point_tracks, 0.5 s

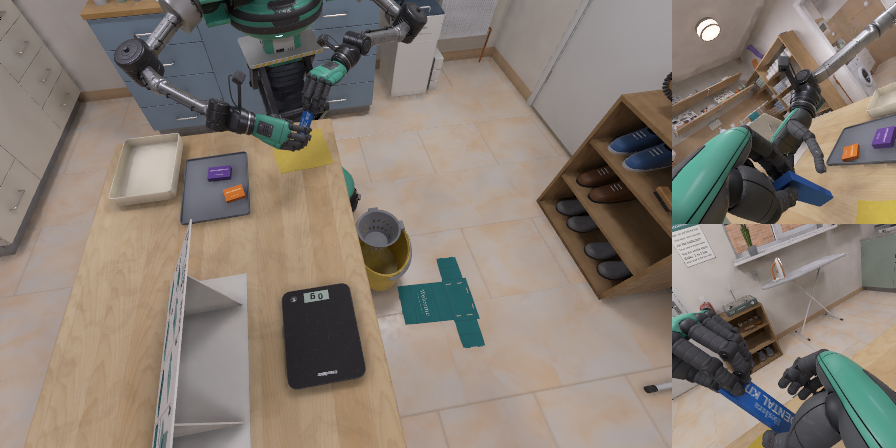R -106 -275 924, 51 -23 83, 79 49 -36, 50, tips 15 14 124, 21 79 126, 4 79 126, -12 80 122, -27 82 110. L -74 -331 918, -34 83 44, 51 -23 83, 7, tips 15 -35 124, 21 -57 126, 4 -57 125, -13 -51 122, -27 -54 109. Base. Camera 1657, -2 -55 -83
0: (268.9, 125.4, 0.824)
1: (288.4, 121.6, 0.936)
2: (307.1, 131.1, 0.911)
3: (0.015, 0.014, 0.124)
4: (0.021, 0.079, 0.126)
5: (0.004, 0.079, 0.126)
6: (-0.012, 0.080, 0.122)
7: (-0.027, 0.082, 0.110)
10: (322.9, 61.3, 0.865)
11: (311.7, 106.1, 0.929)
12: (306.1, 105.5, 0.907)
13: (0.015, -0.035, 0.124)
14: (0.021, -0.057, 0.126)
15: (0.004, -0.057, 0.125)
16: (-0.013, -0.051, 0.122)
17: (-0.027, -0.054, 0.109)
base: (0.000, 0.000, 0.000)

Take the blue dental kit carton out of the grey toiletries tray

0: (247.0, 114.3, 0.780)
1: (267.6, 119.5, 0.899)
2: (286.7, 129.0, 0.874)
7: (-0.027, 0.081, 0.109)
10: (322.8, 60.2, 0.855)
11: (314.6, 105.7, 0.926)
12: (311.3, 106.4, 0.909)
13: (0.016, -0.048, 0.120)
14: (0.020, -0.048, 0.122)
15: (0.004, -0.052, 0.123)
